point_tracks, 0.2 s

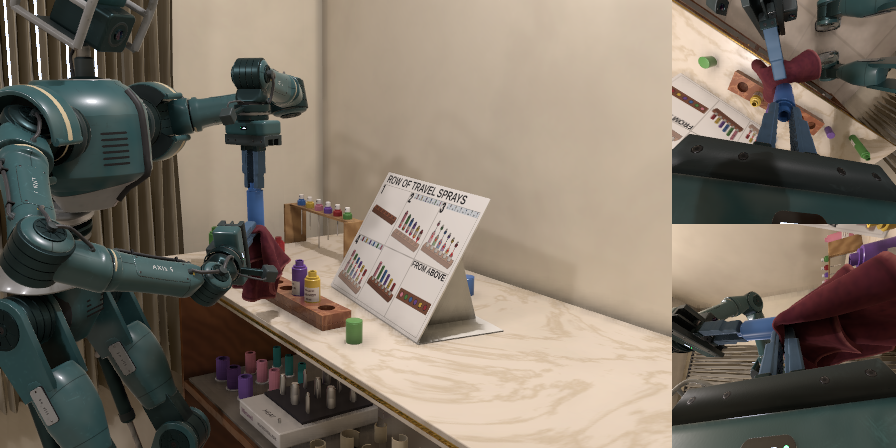R -168 11 1479, 24 -44 87, 8 90 43, 5. L -161 -83 1494, 1 98 18, -77 -11 63, 16. Base. Camera 497, 0 -98 -20
0: (226.8, 258.3, 1.375)
1: (248.1, 223.1, 1.474)
2: (249.7, 234.4, 1.484)
10: (251.4, 119.5, 1.472)
11: (246.9, 180.2, 1.506)
12: (259.7, 181.5, 1.483)
base: (0.000, 0.000, 0.000)

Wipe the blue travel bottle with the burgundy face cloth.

0: (226.6, 248.1, 1.372)
1: (248.1, 214.5, 1.472)
2: (249.4, 223.7, 1.481)
10: (251.8, 128.9, 1.475)
11: (250.7, 189.4, 1.505)
12: (256.1, 190.5, 1.489)
